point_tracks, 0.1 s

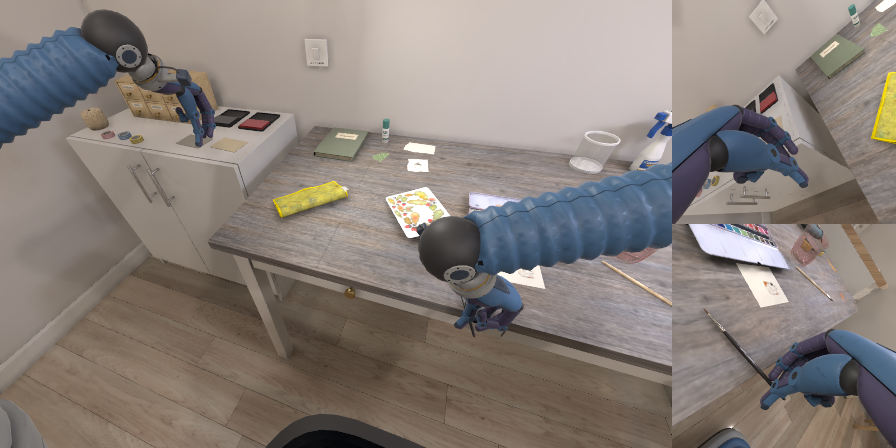R 248 182 535, -1 76 65, 100 -3 5, 18, tips 15 25 144, 23 58 142, 7 58 142, -9 32 70. L -318 -209 685, 5 73 68, -15 68 -72, 24, tips 15 -22 144, 23 -62 142, 6 -61 142, -9 -32 70. Camera 520, -5 -73 -68
0: (493.0, 280.0, 0.457)
1: (459.0, 321.4, 0.534)
2: (479.1, 320.5, 0.536)
3: (0.015, 0.025, 0.144)
4: (0.023, 0.058, 0.142)
5: (0.007, 0.058, 0.142)
6: (-0.009, 0.032, 0.070)
10: (179.7, 81.2, 0.603)
11: (196.3, 139.4, 0.669)
12: (205.3, 130.8, 0.701)
13: (0.015, -0.022, 0.144)
14: (0.023, -0.062, 0.142)
15: (0.006, -0.061, 0.142)
16: (-0.009, -0.032, 0.070)

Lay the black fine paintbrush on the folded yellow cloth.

0: (492.2, 280.6, 0.459)
1: (458.5, 321.8, 0.536)
2: (478.5, 320.9, 0.538)
6: (-0.009, 0.031, 0.070)
10: (179.9, 81.3, 0.603)
11: (196.4, 139.5, 0.670)
12: (205.5, 130.9, 0.701)
14: (0.023, -0.061, 0.142)
